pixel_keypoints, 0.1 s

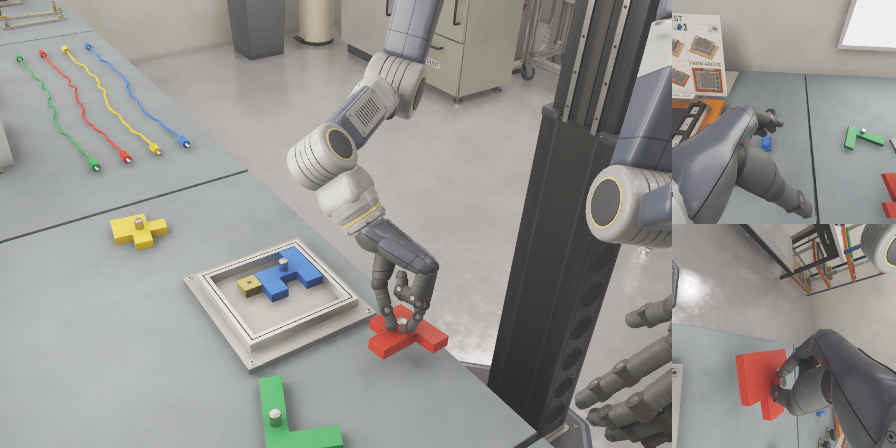R 87 126 829, -5 99 12, 100 6 -6, 2, tips 15 34 124, 16 58 126, 6 44 64, -10 42 56, -22 41 51. L 241 115 546, -46 45 77, 60 -49 64, 96, tips 15 12 123, 21 -106 124, 4 -106 125, -13 -107 122, -28 -104 102. Base. Camera 644, 1 -83 -56

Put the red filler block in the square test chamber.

R571496496558632496571634496t501512497i502488496m500501499r500500499l500501500 L886627500t500500500i500500500m500500500 B500500500
